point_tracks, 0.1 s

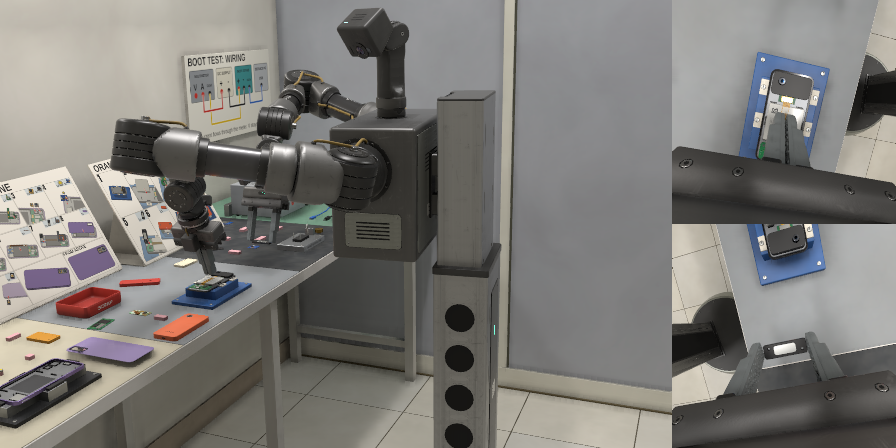R -184 32 1948, -11 99 -6, -91 -7 41, 51. L -290 102 1804, 17 83 53, 90 8 -42, 1. Base. Camera 1396, -3 -97 -24
0: (266.1, 188.0, 1.956)
1: (273.2, 237.2, 1.934)
2: (248.3, 234.9, 1.963)
10: (194.7, 223.8, 1.741)
11: (212.4, 267.9, 1.800)
12: (204.5, 266.9, 1.809)
base: (0.000, 0.000, 0.000)

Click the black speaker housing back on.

0: (266.1, 188.0, 1.956)
1: (270.3, 237.0, 1.937)
2: (251.1, 235.2, 1.960)
10: (194.4, 221.6, 1.740)
11: (216.7, 266.4, 1.793)
12: (199.9, 264.4, 1.813)
